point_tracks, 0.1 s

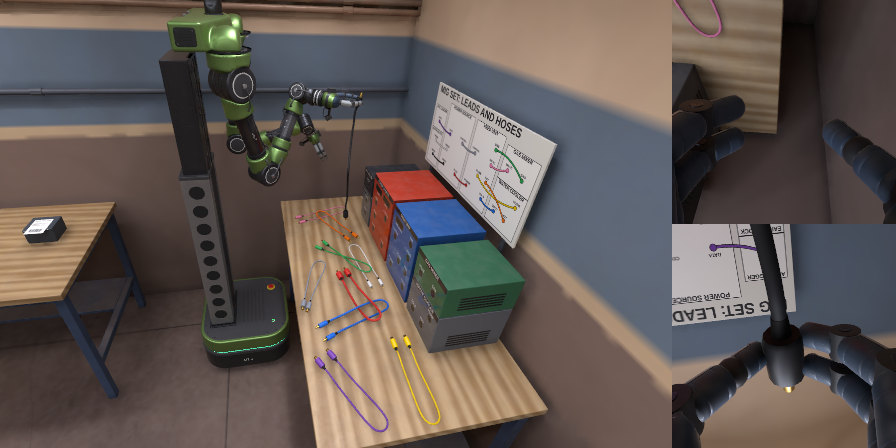R 87 -499 1451, 94 -6 34, -32 -55 77, 19, tips 0 -18 145, 12 17 145, -12 18 145. L -72 -383 1956, 42 70 57, -17 -56 81, 50, tips 0 34 146, 12 -33 146, -12 -33 146. Base. Camera 1061, 4 -83 -56
0: (328.6, 99.0, 1.409)
1: (358.1, 102.0, 1.436)
2: (354.6, 99.4, 1.466)
3: (0.000, -0.018, 0.145)
4: (0.012, 0.017, 0.145)
5: (-0.012, 0.018, 0.145)
10: (311.9, 135.0, 1.887)
11: (321.0, 150.9, 1.985)
12: (322.9, 156.0, 1.928)
13: (0.000, 0.034, 0.146)
14: (0.012, -0.033, 0.146)
15: (-0.012, -0.033, 0.146)
base: (0.000, 0.000, 0.000)

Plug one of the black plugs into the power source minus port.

0: (329.2, 98.8, 1.415)
1: (357.9, 101.3, 1.447)
2: (355.8, 99.7, 1.465)
3: (0.000, 0.007, 0.133)
4: (0.012, -0.003, 0.137)
5: (-0.012, -0.002, 0.137)
10: (311.0, 133.5, 1.884)
11: (320.7, 149.6, 1.981)
12: (321.2, 155.4, 1.916)
13: (0.000, 0.040, 0.146)
14: (0.012, -0.039, 0.146)
15: (-0.012, -0.039, 0.146)
